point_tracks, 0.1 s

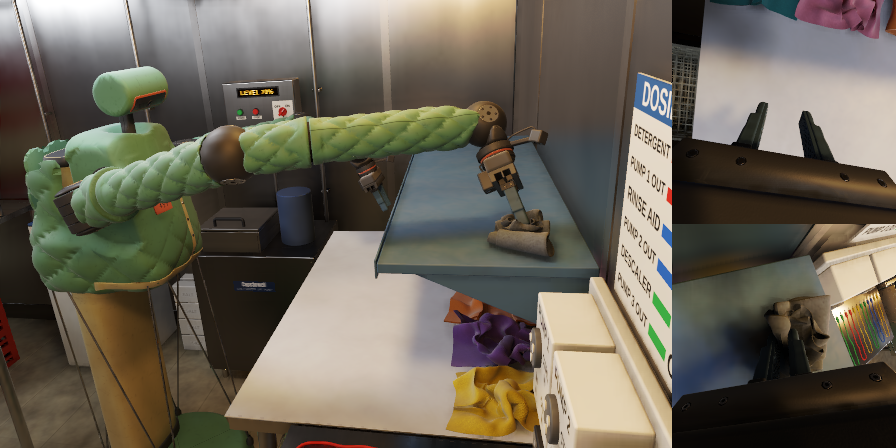R 341 -5 998, 26 91 -32, -42 -20 -89, 12. L 166 -64 1820, 47 86 18, -29 35 -89, 40. Base. Camera 1646, -8 -94 -34
0: (498.5, 162.7, 1.037)
1: (523.0, 222.0, 1.012)
2: (520.9, 218.5, 0.984)
10: (368.1, 172.0, 1.798)
11: (383.0, 206.6, 1.793)
12: (386.7, 200.9, 1.847)
base: (0.000, 0.000, 0.000)

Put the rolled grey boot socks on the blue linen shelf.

0: (498.0, 161.6, 1.034)
1: (523.3, 221.7, 1.020)
2: (520.7, 217.4, 0.979)
10: (368.2, 172.0, 1.799)
11: (383.0, 206.6, 1.794)
12: (386.7, 200.9, 1.848)
